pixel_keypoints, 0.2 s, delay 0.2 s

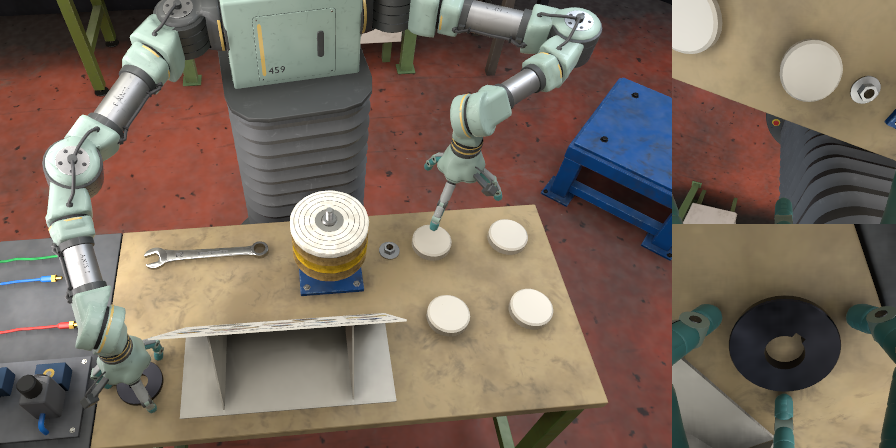R -389 311 1163, 0 59 81, -55 -67 49, 106, tips 0 -61 147, 53 30 147, -53 30 147. L 253 -59 1272, 0 60 80, -52 69 -51, 142, tips 0 95 139, 82 -47 139, -82 -48 139. Base. Camera 1936, 0 -59 -80

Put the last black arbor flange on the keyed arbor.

R286696501314765506294703496t500512500i490494500m510494500 L625401500i499500501m500500500 B500500500
